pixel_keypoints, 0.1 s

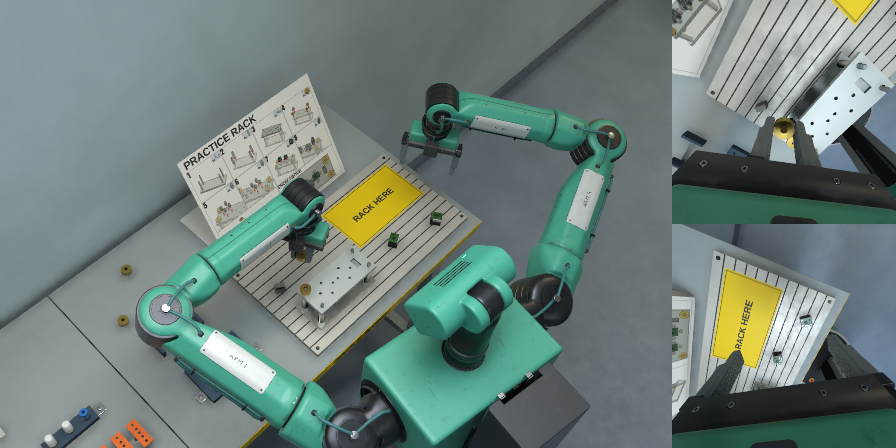R 222 -145 1846, -5 57 82, 97 22 -10, 110. L -78 70 1739, -4 57 82, 95 27 -14, 25. Base. Camera 1616, 4 -57 -82

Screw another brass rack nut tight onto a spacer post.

R598360500 L490496504493542505485540502 B500500500
